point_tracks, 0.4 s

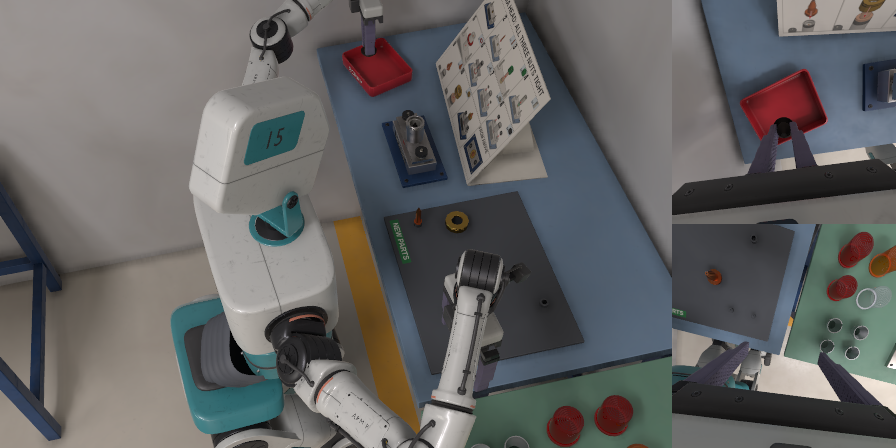R 228 224 1376, 5 59 81, 32 76 -57, 128. L 83 -458 1995, 4 60 80, 20 78 -59, 23. Base. Camera 1425, -4 -59 -81
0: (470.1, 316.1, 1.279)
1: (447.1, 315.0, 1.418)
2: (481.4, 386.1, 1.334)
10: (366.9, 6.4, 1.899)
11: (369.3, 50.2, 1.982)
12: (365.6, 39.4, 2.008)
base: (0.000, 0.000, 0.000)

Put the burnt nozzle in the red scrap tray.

0: (470.1, 316.1, 1.279)
1: (446.9, 315.0, 1.418)
2: (481.2, 386.1, 1.334)
10: (366.1, 10.0, 1.922)
11: (367.5, 49.9, 2.013)
12: (365.8, 44.8, 2.024)
